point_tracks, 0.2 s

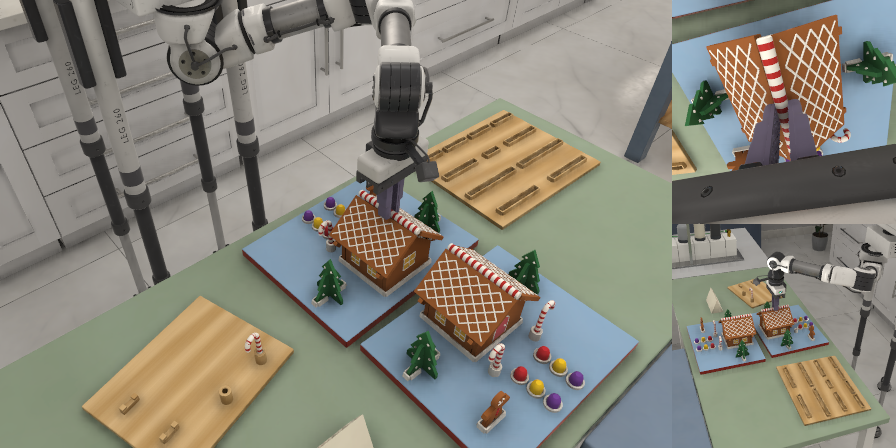R 87 -26 956, 0 73 69, -74 46 -49, 10. Base. Camera 781, 0 -73 -68
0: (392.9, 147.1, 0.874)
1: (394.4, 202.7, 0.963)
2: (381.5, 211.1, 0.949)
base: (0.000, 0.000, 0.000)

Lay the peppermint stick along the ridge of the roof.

0: (392.9, 147.1, 0.874)
1: (397.3, 200.8, 0.967)
2: (378.5, 213.0, 0.945)
